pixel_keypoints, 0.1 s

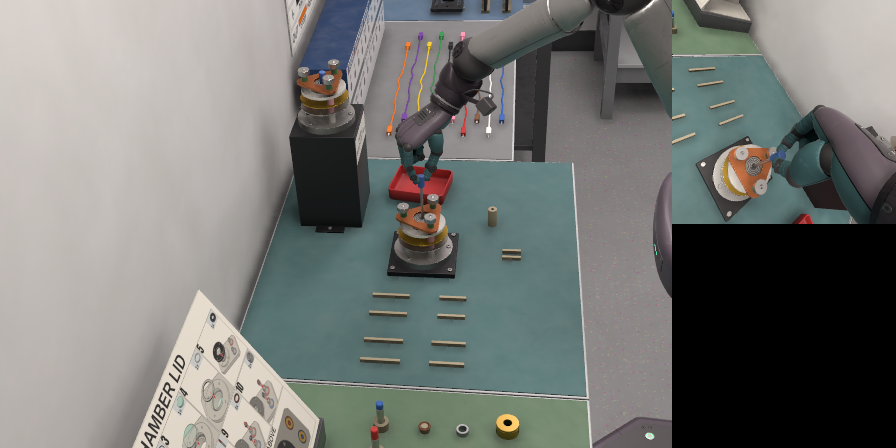R 157 -88 1752, 7 80 59, -93 26 -25, 0, tips 15 37 124, 16 56 125, 7 45 62, -10 43 55, -22 42 50. Base. Camera 1180, -8 -80 -60

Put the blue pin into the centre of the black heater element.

R583347501t501513495i502487495m500500500r500500500l500500500 B500500500
